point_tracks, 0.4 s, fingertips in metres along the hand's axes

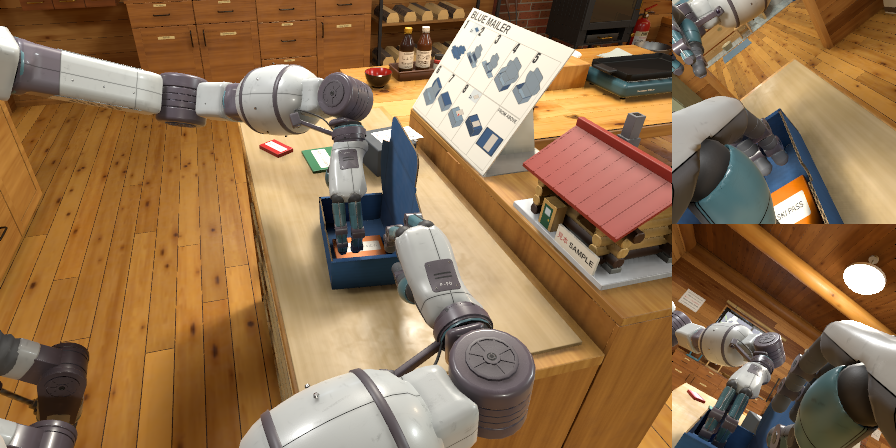R 92 49 702, -14 1 99, -10 -99 -1, 14, tips 21 41 153, 30 75 155, 6 76 155. L 14 11 941, 1 83 56, -13 -55 82, 79, tips 22 -9 153, 30 -108 155, 5 -108 155. Base. Camera 1388, -1 -82 -57
0: (424.3, 262.8, 0.583)
1: (399.2, 268.4, 0.702)
2: (396.8, 244.9, 0.702)
3 thumb: (0.021, 0.041, 0.153)
4 index: (0.030, 0.075, 0.155)
5 middle: (0.006, 0.076, 0.155)
10: (342.3, 174.2, 0.874)
11: (339.0, 215.1, 0.981)
12: (346.1, 243.6, 0.900)
13 thumb: (0.022, -0.009, 0.153)
14 index: (0.030, -0.108, 0.155)
15 middle: (0.005, -0.108, 0.155)
base: (0.000, 0.000, 0.000)

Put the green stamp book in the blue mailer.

0: (424.2, 262.8, 0.583)
1: (399.1, 268.4, 0.702)
2: (396.7, 244.9, 0.702)
3 thumb: (0.021, 0.040, 0.154)
10: (341.6, 152.9, 0.858)
11: (337.9, 195.1, 0.971)
12: (346.1, 226.4, 0.878)
13 thumb: (0.022, 0.001, 0.153)
14 index: (0.030, -0.116, 0.155)
15 middle: (0.005, -0.116, 0.155)
